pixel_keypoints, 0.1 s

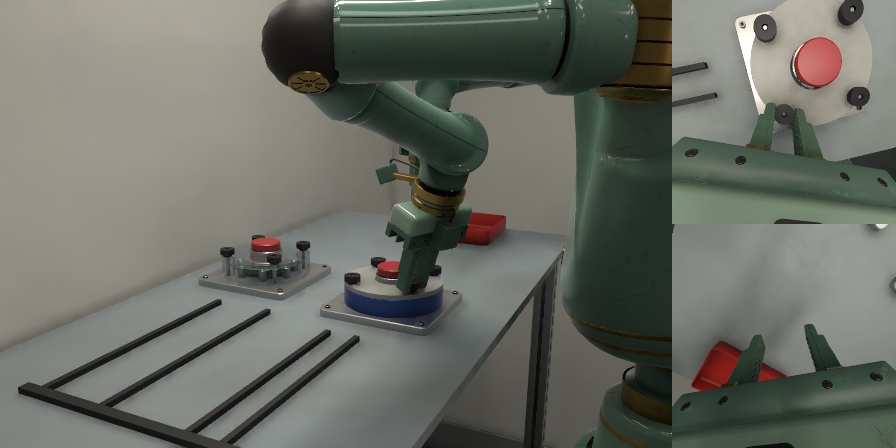R 174 -56 1280, 0 97 23, -92 9 -37, 50. L 109 80 984, -19 87 46, 79 -14 59, 22. Base. Camera 1195, 0 -97 -24

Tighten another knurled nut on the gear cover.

R595356500609452500576456500 L596473499589578502561589496 B500500500
